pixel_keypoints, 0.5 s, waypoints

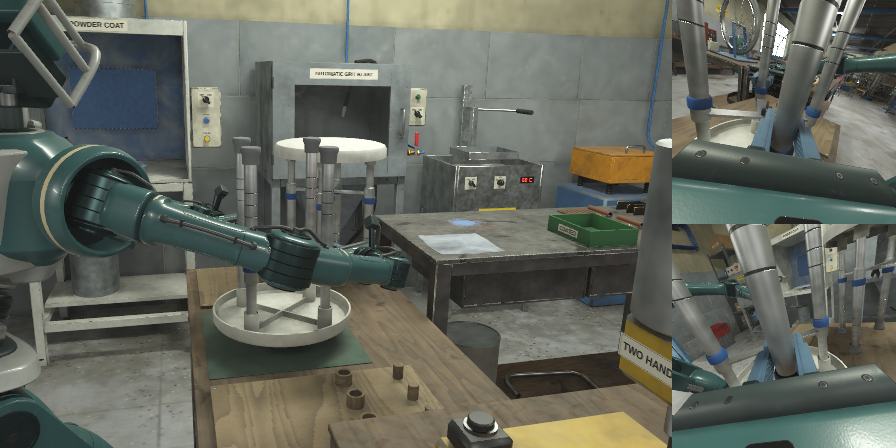R -34 54 1323, -69 -19 69, 72 -16 68, 25. L -208 27 1409, 70 20 -69, -72 15 -68, 25. Base. Camera 607, 2 -97 -25

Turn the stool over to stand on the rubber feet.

R522549498480530505486529492 L383495499407511505415509493
